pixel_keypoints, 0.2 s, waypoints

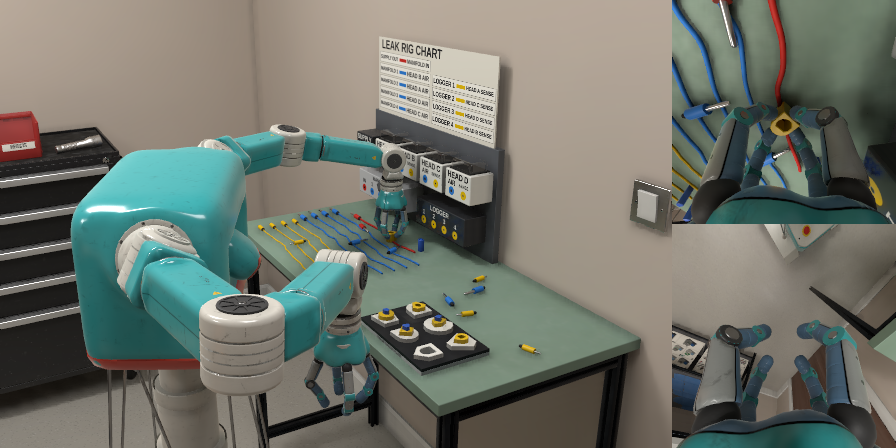R 11 273 1141, 2 94 34, 98 -9 18, 41, tips 0 -28 123, 28 0 123, 0 27 123, -27 0 123. L 152 23 2016, 2 94 35, 50 -31 81, 25, tips 0 18 124, 18 0 123, 0 -20 124, -17 0 123. Base. Camera 752, -2 -94 -35

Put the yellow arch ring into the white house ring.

R505656500489761500524754500t500500500i500500500m500500500r500500500 L554441497556500494551505501t500486492i481500489m500521488r518500489 B500500500
